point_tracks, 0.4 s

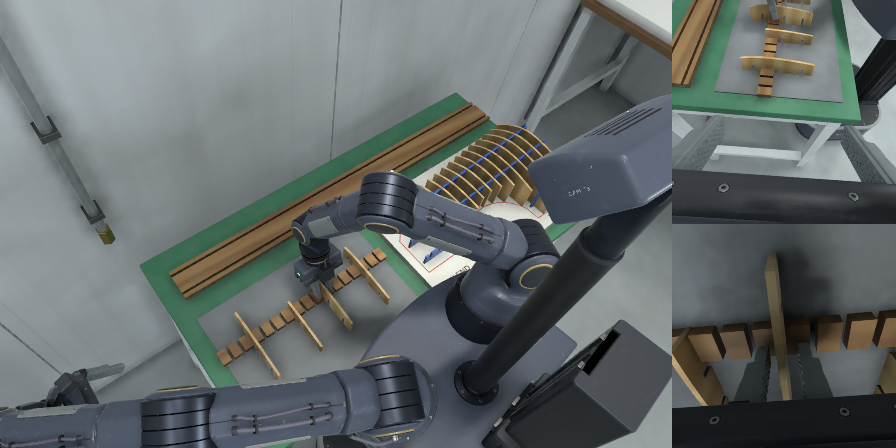R -33 164 1304, 10 72 69, 80 -48 38, 25. L -375 313 948, 57 -1 82, 61 67 -42, 110. Base. Camera 1191, 5 -56 -83
0: (316.0, 256.3, 1.221)
1: (314.6, 293.0, 1.295)
2: (329.1, 283.6, 1.312)
10: (64.3, 414.8, 0.850)
11: (146.1, 424.0, 0.921)
12: (114.6, 366.3, 0.975)
base: (0.000, 0.000, 0.000)

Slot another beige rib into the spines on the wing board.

0: (315.9, 256.3, 1.221)
1: (316.6, 291.8, 1.298)
2: (327.2, 284.8, 1.310)
10: (64.2, 414.8, 0.850)
11: (146.1, 424.1, 0.921)
12: (114.6, 366.3, 0.975)
